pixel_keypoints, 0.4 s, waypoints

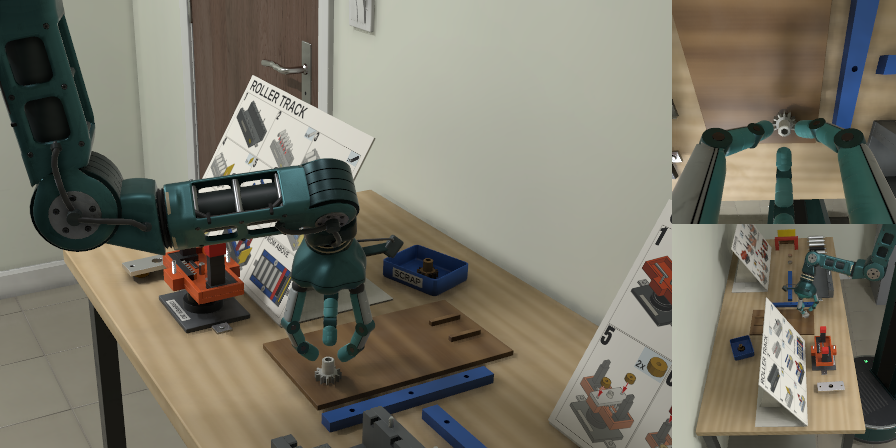R -9 153 1169, -1 92 38, -5 38 -92, 29, tips 0 -23 153, 20 12 152, -20 11 152. Base. Camera 646, 1 -92 -38

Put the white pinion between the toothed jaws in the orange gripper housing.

R492573506493682508491715504t500500500i500500500m500500500 B500500500
